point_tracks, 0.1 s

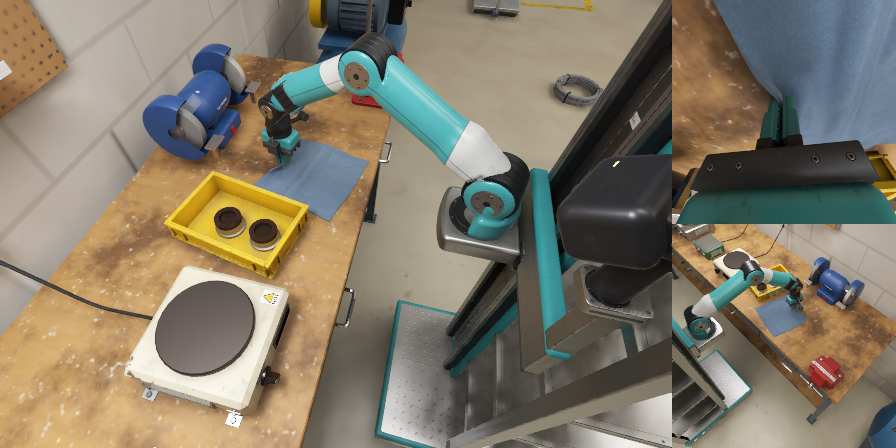R -155 -194 1062, 1 59 80, 89 36 -27, 3. Camera 1644, -1 -60 -80
0: (277.8, 125.4, 0.966)
1: (280.0, 157.0, 1.065)
2: (286.5, 159.4, 1.059)

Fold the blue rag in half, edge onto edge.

0: (289.3, 125.2, 0.943)
1: (291.0, 157.7, 1.042)
2: (296.9, 159.8, 1.037)
